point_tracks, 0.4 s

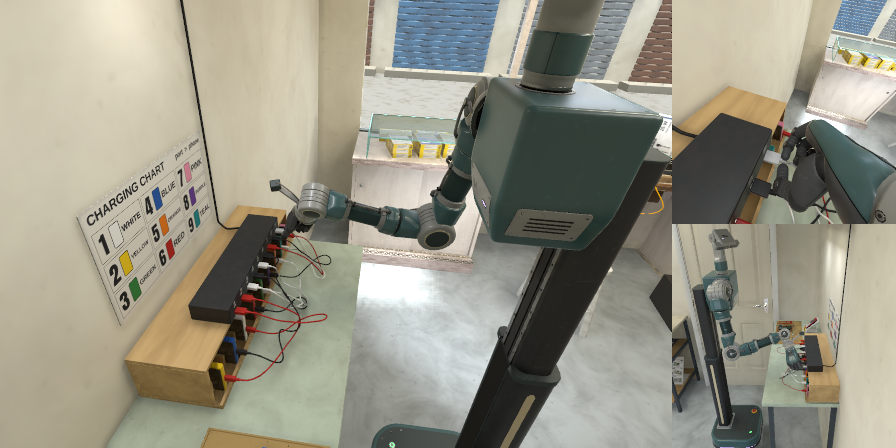R -147 30 1074, -49 73 47, 14 -47 87, 0, tips 18 35 106, 21 54 106, 6 43 71, -9 40 64, -21 39 57. Base. Camera 731, 3 -84 -54
0: (303.0, 202.3, 1.018)
1: (283.5, 235.1, 1.065)
2: (285.3, 231.8, 1.083)
3: (0.018, 0.035, 0.106)
4: (0.021, 0.054, 0.106)
5: (0.006, 0.043, 0.071)
6: (-0.009, 0.040, 0.064)
7: (-0.021, 0.039, 0.057)
base: (0.000, 0.000, 0.000)

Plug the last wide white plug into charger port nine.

0: (304.4, 200.2, 1.013)
1: (284.5, 233.2, 1.061)
2: (286.4, 229.4, 1.080)
3: (0.017, 0.034, 0.106)
4: (0.018, 0.060, 0.107)
5: (0.006, 0.043, 0.074)
6: (-0.009, 0.040, 0.066)
7: (-0.021, 0.039, 0.059)
base: (0.001, 0.000, 0.003)
